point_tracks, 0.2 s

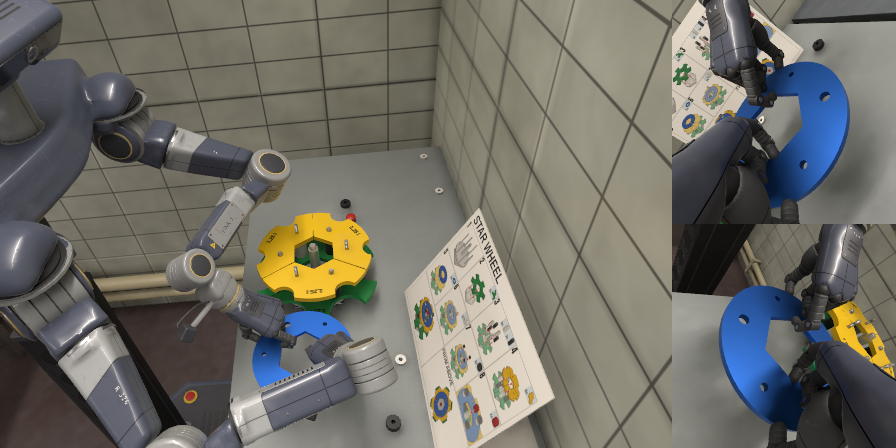R -5 292 931, 15 65 74, -65 -50 57, 27, tips 15 19 108, 16 78 108, 6 45 63, -10 42 56, -22 42 51. L -131 243 997, 11 65 75, -96 -13 25, 27, tips 14 -18 108, 16 -77 108, 6 -45 63, -10 -42 56, -22 -41 51. Base. Camera 974, -7 -72 -69
0: (321.8, 348.0, 0.842)
1: (340.5, 385.9, 0.918)
2: (324.4, 368.9, 0.945)
3: (0.015, 0.019, 0.108)
4: (0.016, 0.078, 0.108)
5: (0.006, 0.045, 0.063)
6: (-0.010, 0.042, 0.056)
7: (-0.022, 0.042, 0.051)
10: (256.4, 312.6, 0.906)
11: (259.4, 340.8, 1.003)
12: (281.0, 345.2, 0.991)
13: (0.014, -0.018, 0.108)
14: (0.016, -0.077, 0.108)
15: (0.006, -0.045, 0.063)
16: (-0.010, -0.042, 0.056)
17: (-0.022, -0.041, 0.051)
base: (0.000, 0.000, 0.000)

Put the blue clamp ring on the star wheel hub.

0: (316.2, 332.8, 0.816)
1: (332.9, 371.3, 0.895)
2: (323.5, 358.5, 0.915)
3: (0.020, 0.042, 0.098)
4: (0.020, 0.054, 0.098)
6: (-0.010, 0.042, 0.057)
10: (256.1, 291.5, 0.889)
11: (263.6, 322.4, 0.984)
12: (277.9, 326.6, 0.974)
13: (0.018, -0.042, 0.099)
14: (0.020, -0.053, 0.098)
16: (-0.011, -0.042, 0.056)
17: (-0.021, -0.041, 0.051)
